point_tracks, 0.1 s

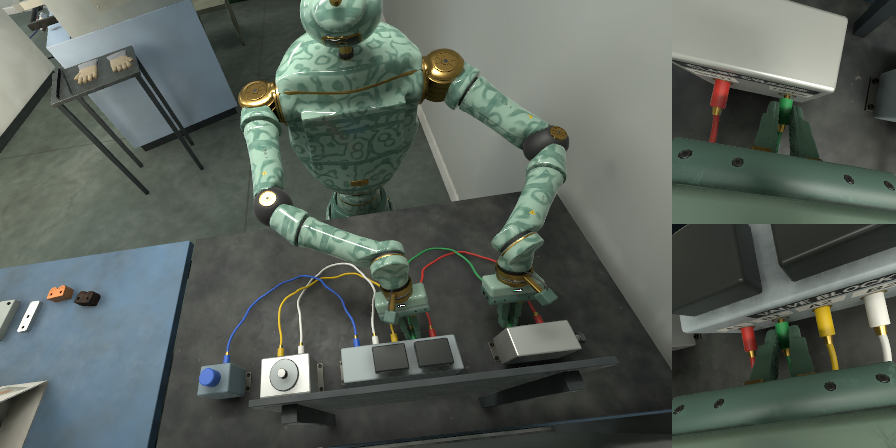R 180 256 719, 34 86 38, -93 27 24, 13. L 398 223 707, 16 89 43, -99 15 6, 14. Base. Camera 809, -12 -55 -83
0: (397.8, 292.6, 0.673)
1: (418.3, 330.5, 0.715)
2: (404.3, 333.1, 0.723)
10: (511.6, 277.2, 0.656)
11: (499.6, 320.3, 0.708)
12: (514.4, 318.5, 0.706)
base: (0.000, 0.000, 0.000)

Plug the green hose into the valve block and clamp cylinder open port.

0: (398.6, 297.7, 0.669)
1: (416.7, 337.3, 0.709)
2: (408.1, 338.8, 0.714)
10: (513.5, 282.0, 0.651)
11: (504.9, 325.7, 0.700)
12: (513.8, 324.6, 0.698)
